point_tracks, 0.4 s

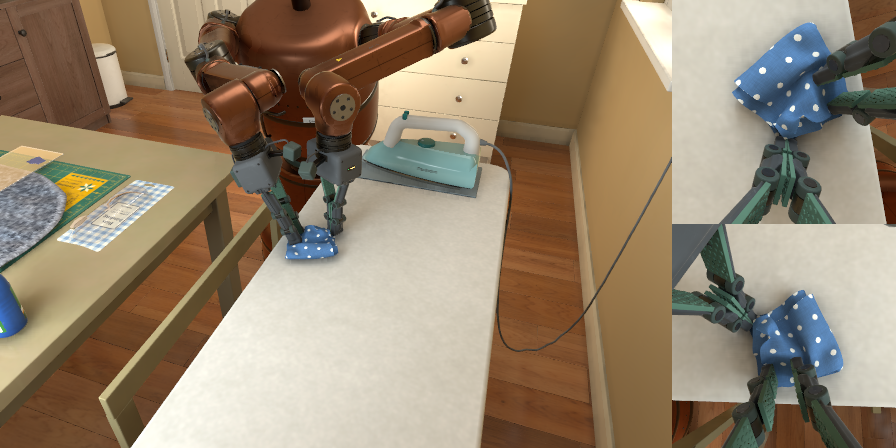R -84 12 966, 37 78 51, -7 57 -82, 19. L -2 2 991, 1 80 59, -65 -45 62, 0. Camera 1302, 0 -81 -59
0: (265.6, 178.8, 0.905)
1: (293.8, 223.3, 0.982)
2: (290.9, 234.8, 0.950)
10: (333.3, 172.6, 0.920)
11: (330.9, 221.6, 0.997)
12: (337.3, 226.0, 0.985)

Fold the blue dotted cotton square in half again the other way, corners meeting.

0: (265.7, 180.2, 0.906)
1: (293.8, 224.4, 0.983)
2: (290.9, 236.0, 0.951)
10: (334.2, 166.4, 0.910)
11: (329.1, 214.8, 0.992)
12: (340.2, 222.6, 0.970)
